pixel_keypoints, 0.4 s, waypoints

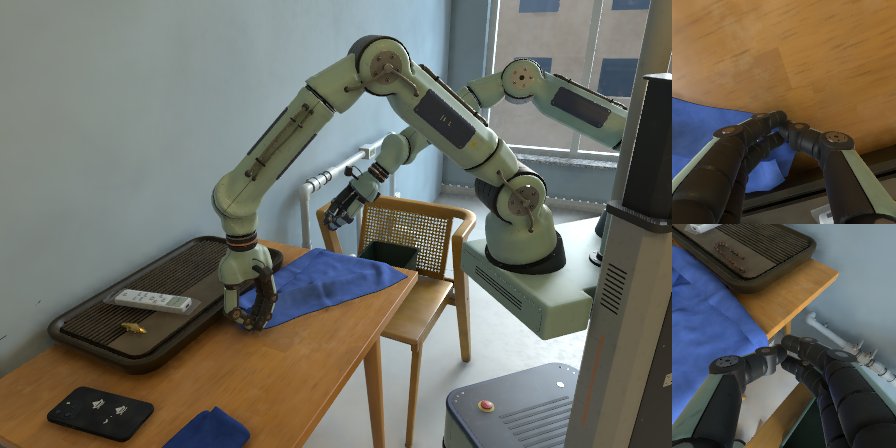R -8 -4 1415, -66 73 15, -22 -38 90, 0, tips 0 -7 176, 15 6 177, -15 6 178. L -177 203 1038, 4 91 40, -69 31 -65, 0, tips 0 4 176, 15 -5 178, -15 -10 178. Camera 1384, -4 -91 -41

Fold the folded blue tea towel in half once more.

R524450500t500500500i500501501m500499500 L418575463420656460428647468t500485492i500511495m500512495
